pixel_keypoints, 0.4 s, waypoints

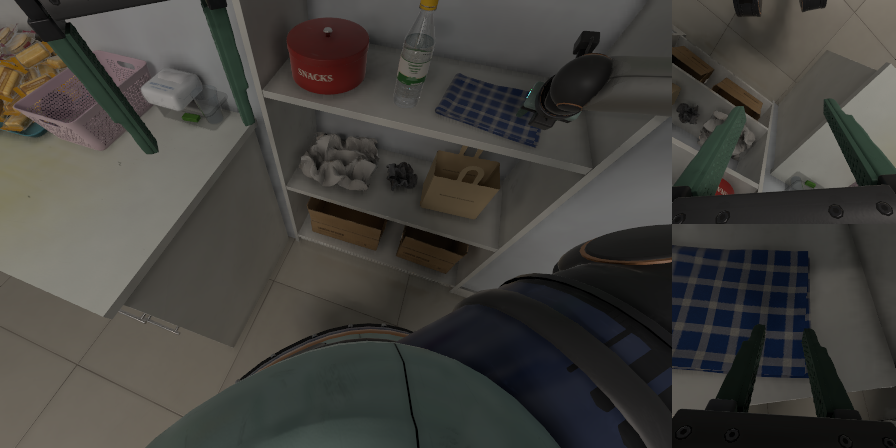R 416 -228 585, 36 -17 92, 86 44 -26, 38. L -129 -93 259, 0 51 86, -91 36 -21, 80. Head -25 59. Camera 1286, 0 -51 -86

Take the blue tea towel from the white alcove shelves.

R701341552670349542697362544 L268113498
